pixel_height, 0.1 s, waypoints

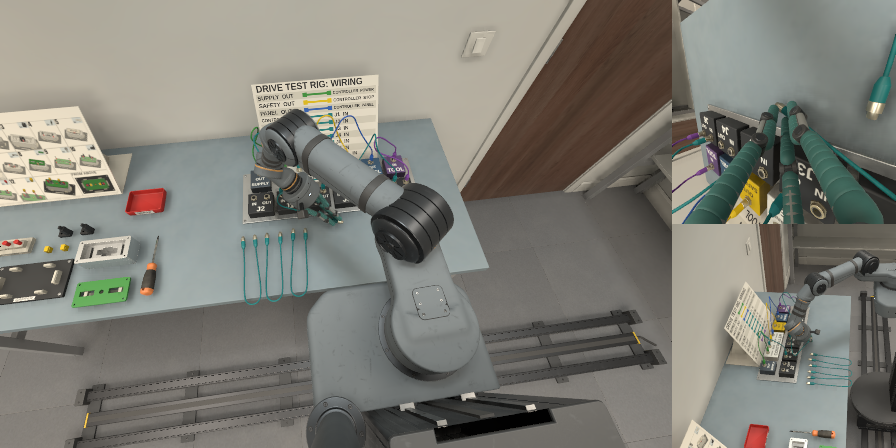R -4 879 487, 59 79 -12, -56 30 -77, 17. Base. Head -8 62. Camera 907, 0 88 47, 100 0 0

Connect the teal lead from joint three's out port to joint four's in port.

R336214052506504516483 B500500500 E495499
